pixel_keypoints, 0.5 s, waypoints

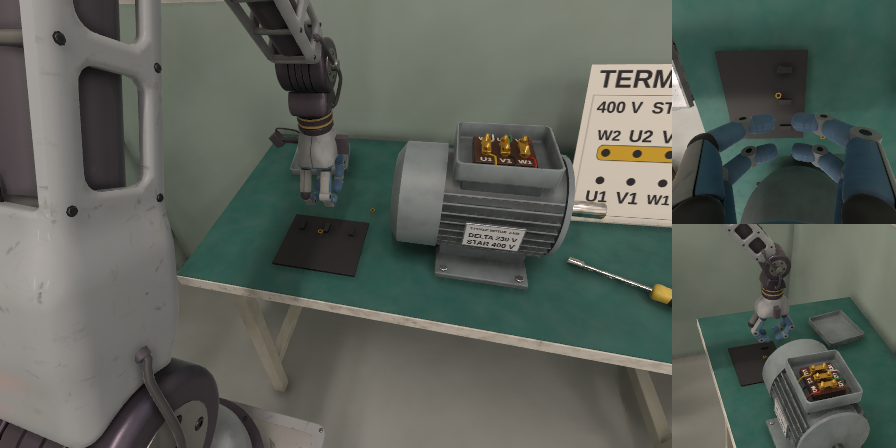R -19 -55 698, 10 73 68, 24 -68 69, 15, tips 18 -16 131, 18 16 131, -18 16 131, -18 -15 131. Base. Camera 535, -7 -73 -68

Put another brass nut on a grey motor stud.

R487445606493517598490504590t501500500i500500500m500500500r500500500 B500500500
